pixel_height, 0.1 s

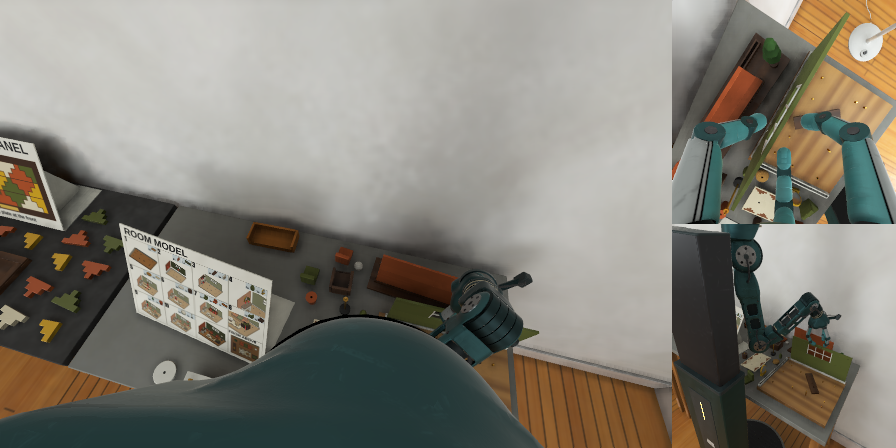R 295 642 189, 24 97 3, -23 9 -97, 47, tips 0 -32 152, 27 16 152, -28 16 152. Base. Camera 848, 0 83 55, 100 0 0

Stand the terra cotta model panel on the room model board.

R460297222497503496500t500500500i500500500m500500500
